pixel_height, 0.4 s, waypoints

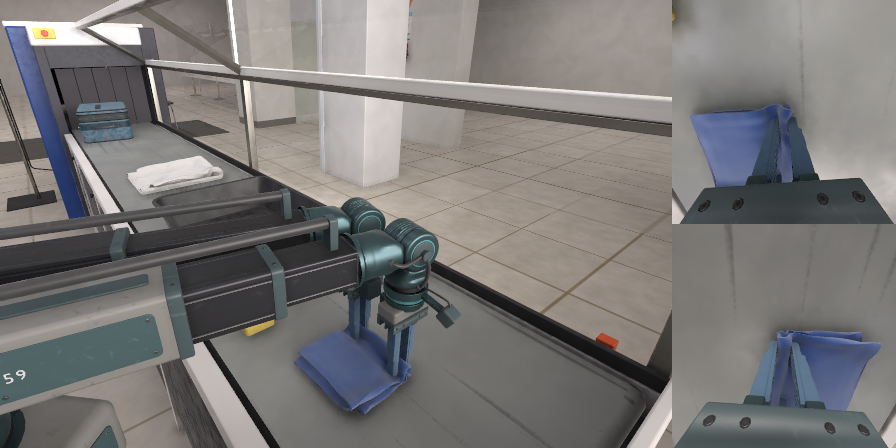R 105 507 500, -1 100 -1, -79 -1 -61, 18. L 41 507 591, 0 100 0, 79 0 61, 13. Camera 529, 0 42 91, 100 1 0

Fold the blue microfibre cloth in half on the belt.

R397364020501500498494 L358329020501500499496
